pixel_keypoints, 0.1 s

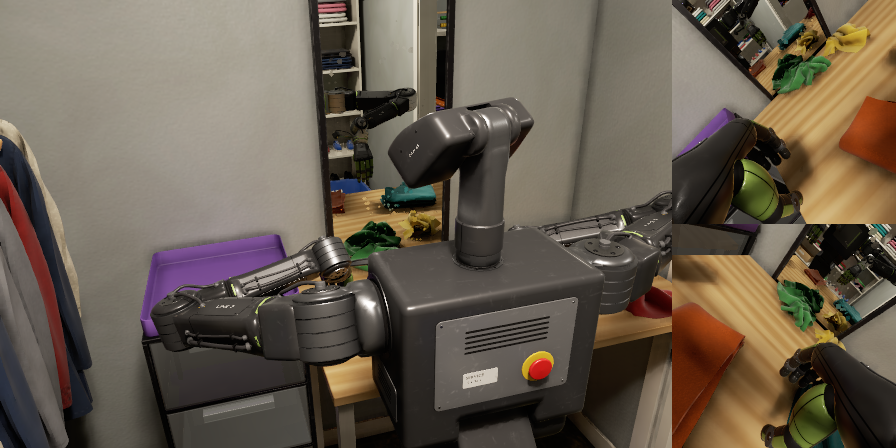R 333 176 1236, 2 88 47, -42 -42 81, 62, tips 15 9 124, 21 85 125, 4 85 125, -13 86 122, -28 87 109. L 21 174 1175, 7 85 52, -3 52 -85, 40, tips 15 -20 124, 21 -74 125, 4 -74 125, -13 -74 122, -28 -77 109. Base. Camera 1580, -6 -92 -40

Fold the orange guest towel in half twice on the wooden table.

R625546514631621512613598508t500504500i500498500m500499500r500498500l500498500 L505549500t500500500i500500500m500500500r500500500l500500500 B500500500
